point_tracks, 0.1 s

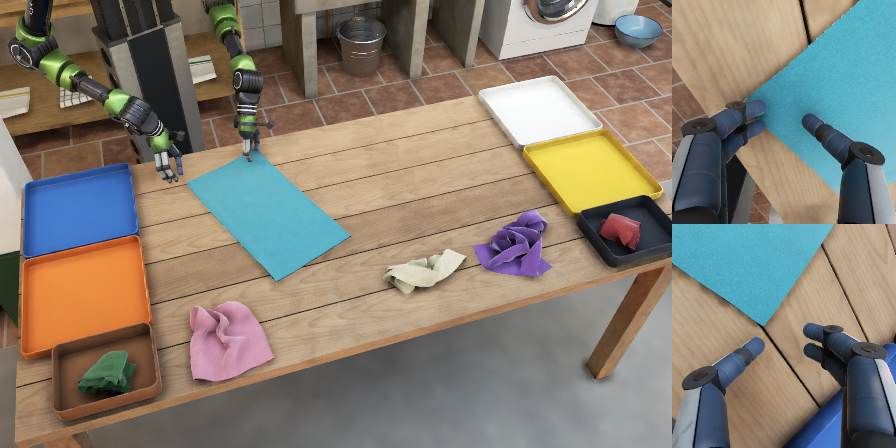R -499 -155 1949, 28 88 39, -20 45 -87, 39, tips 0 -29 146, 12 28 147, -12 28 147. L -276 -235 2042, 1 67 74, -12 73 -67, 37, tips 0 27 145, 12 -26 146, -12 -26 146. Base. Camera 1393, 0 -67 -74
0: (159.7, 137.2, 1.902)
1: (178.8, 169.4, 1.975)
2: (170.7, 176.7, 1.924)
3: (0.000, -0.029, 0.146)
4: (0.012, 0.028, 0.147)
5: (-0.012, 0.028, 0.147)
10: (246.2, 121.8, 1.953)
11: (248.6, 156.7, 2.023)
12: (252.1, 145.3, 2.060)
13: (0.000, 0.027, 0.145)
14: (0.012, -0.026, 0.146)
15: (-0.012, -0.026, 0.146)
base: (0.000, 0.000, 0.000)

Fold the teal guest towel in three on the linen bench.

0: (159.9, 136.1, 1.882)
1: (180.1, 167.4, 1.959)
2: (169.2, 176.1, 1.913)
3: (0.000, -0.029, 0.145)
10: (246.0, 118.6, 1.943)
11: (248.3, 154.1, 2.012)
12: (252.1, 142.2, 2.051)
13: (0.000, 0.029, 0.146)
14: (0.012, -0.028, 0.146)
15: (-0.012, -0.028, 0.147)
